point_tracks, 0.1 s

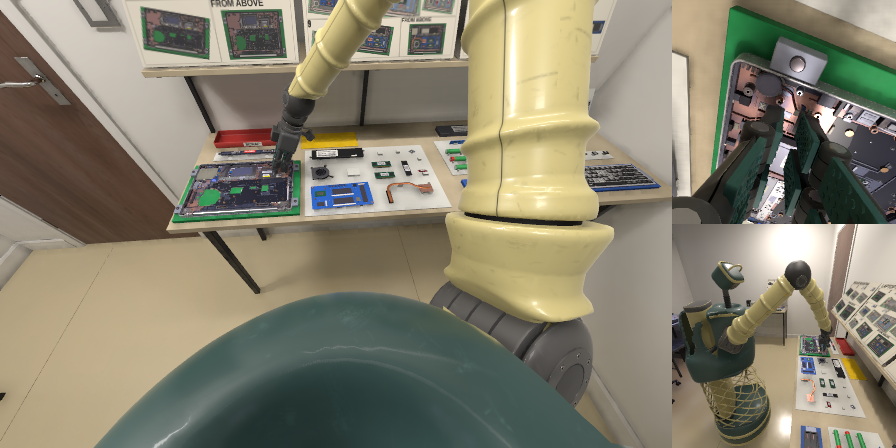R -191 -205 767, -40 54 74, 13 84 -53, 13. Base. Head -27 54. Camera 540, 0 -59 -81
0: (287.7, 134.0, 0.677)
1: (279.2, 159.9, 0.775)
2: (279.1, 166.6, 0.758)
base: (0.000, 0.000, 0.000)
head: (-0.471, 0.938)

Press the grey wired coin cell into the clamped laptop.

0: (286.1, 130.8, 0.681)
1: (280.3, 158.7, 0.779)
2: (280.0, 163.9, 0.764)
